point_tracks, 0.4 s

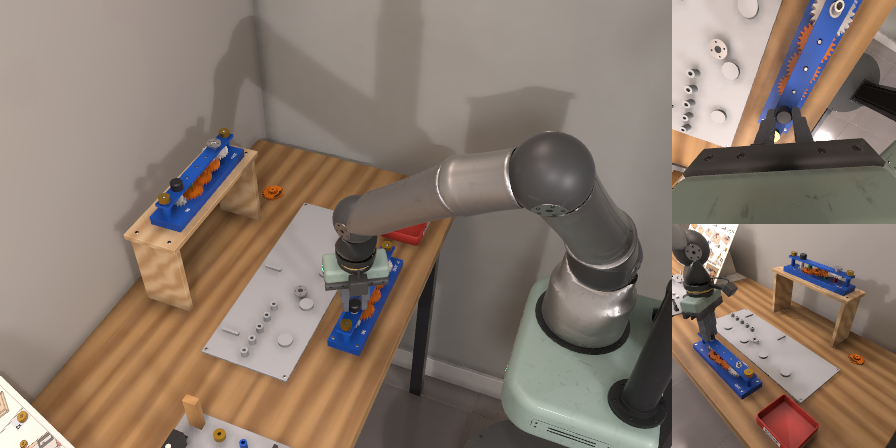R 34 145 1256, 1 69 73, 99 -10 8, 23. Camera 1025, -2 -74 -67
0: (354.5, 259.5, 1.169)
1: (342.0, 303.0, 1.254)
2: (365.0, 300.6, 1.258)

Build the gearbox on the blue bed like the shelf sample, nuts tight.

0: (354.5, 257.5, 1.176)
1: (348.8, 303.7, 1.256)
2: (359.5, 302.6, 1.258)
